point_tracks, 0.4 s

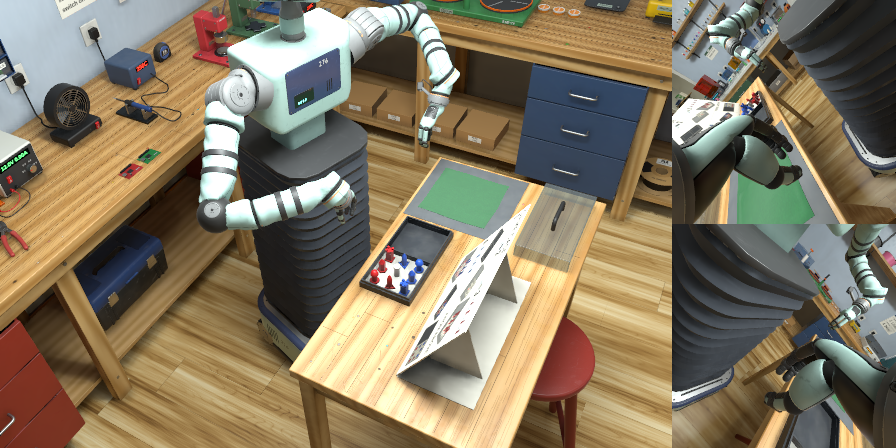R 26 -22 1768, 6 72 69, 39 -65 65, 26, tips 12 20 104, 18 58 105, 3 59 106. L 278 -256 1992, 6 72 69, 47 -63 62, 20, tips 13 -23 104, 18 -56 105, 3 -56 105. Base. Camera 1320, -6 -72 -69
0: (342.1, 181.4, 1.686)
1: (341.3, 220.5, 1.753)
2: (347.7, 209.7, 1.783)
3: (0.012, 0.020, 0.104)
4: (0.018, 0.058, 0.105)
5: (0.003, 0.059, 0.106)
10: (426.6, 106.9, 1.910)
11: (427.7, 136.4, 2.005)
12: (422.8, 143.5, 1.980)
13: (0.013, -0.023, 0.104)
14: (0.018, -0.056, 0.105)
15: (0.003, -0.056, 0.105)
base: (0.000, 0.000, 0.000)

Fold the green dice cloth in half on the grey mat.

0: (342.1, 182.7, 1.684)
1: (341.4, 221.7, 1.752)
2: (347.8, 210.7, 1.782)
3: (0.013, 0.020, 0.104)
4: (0.018, 0.058, 0.106)
10: (426.8, 107.7, 1.907)
11: (427.9, 137.0, 2.002)
12: (422.9, 144.2, 1.977)
14: (0.018, -0.057, 0.105)
base: (0.006, 0.021, 0.097)
